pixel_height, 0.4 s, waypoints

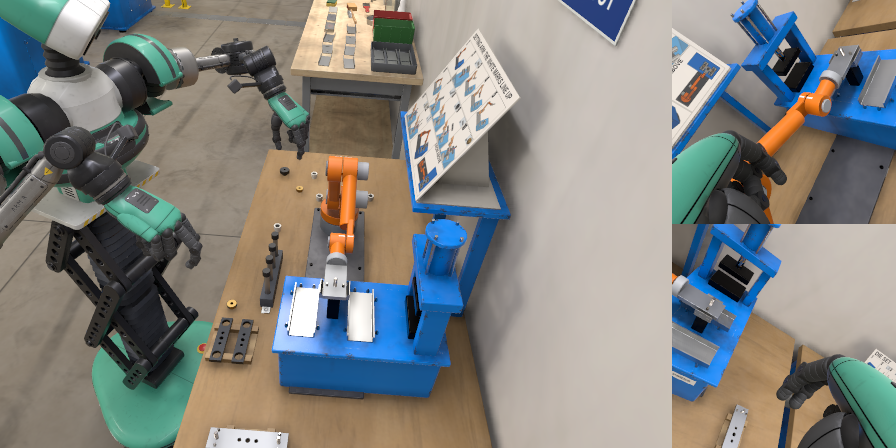R -249 543 547, 1 100 -1, 98 -1 -22, 66, tips 15 6 125, 23 87 126, 6 87 125, -10 40 66, -21 39 59. L -84 598 993, 1 100 -1, -80 1 60, 35, tips 15 -12 124, 15 -81 125, 6 -44 74, -10 -40 66, -21 -39 60. Base. Camera 1005, 4 64 76, 100 -6 0

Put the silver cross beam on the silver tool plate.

R168258458501500500501t500500500i500501500m500500500r500500499l501500500 L288151407501500500499t500501500i499500500m500500500r500499499l499500500 B554421575
